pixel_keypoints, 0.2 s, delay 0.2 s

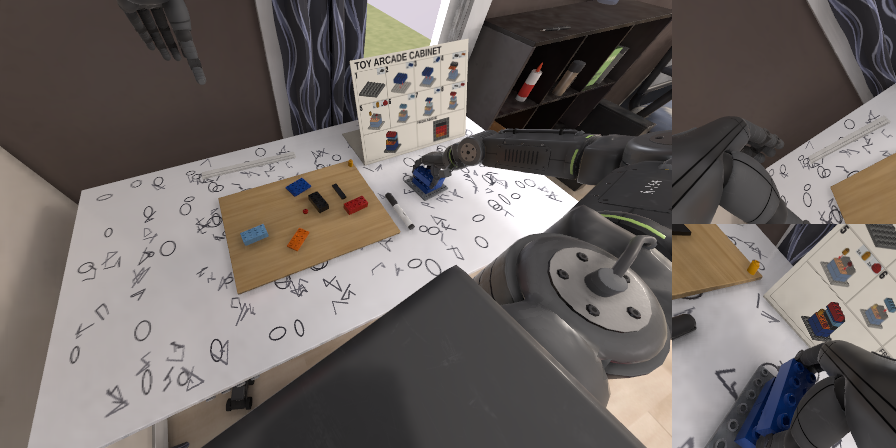R 268 -134 752, 1 57 82, -51 -70 50, 49, tips 10 9 104, 20 71 105, 5 71 105, -9 36 47, -18 35 43. L -212 -234 360, 0 58 81, 55 68 -49, 81, tips 13 10 103, 18 -89 104, 3 -90 105, -11 -90 102, -24 -88 86. Base. Head -33 55. Camera 1279, 0 -58 -82

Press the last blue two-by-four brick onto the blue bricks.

R600383496593440500582423491t506545484i498474496m500479495r500499500l500500500 L302106507365279505347241505 B500500500
